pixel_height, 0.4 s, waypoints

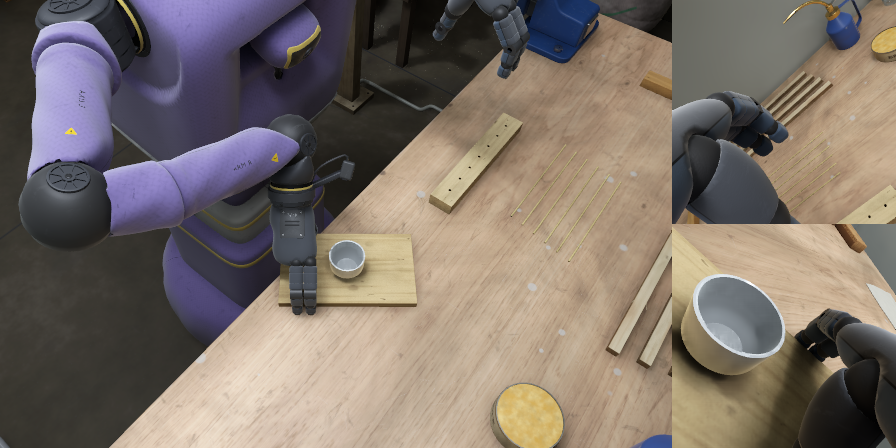R -41 725 415, 0 100 1, 0 1 -100, 83, tips 17 -29 93, 26 108 96, 7 108 96. L 181 456 591, 0 100 0, -78 0 63, 83, tips 17 11 104, 26 -92 107, 7 -92 107. Camera 729, 1 82 57, 100 -1 0

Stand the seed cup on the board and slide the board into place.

R297285002499500500500t499503502i500496502m500499501 L473046272500500500500
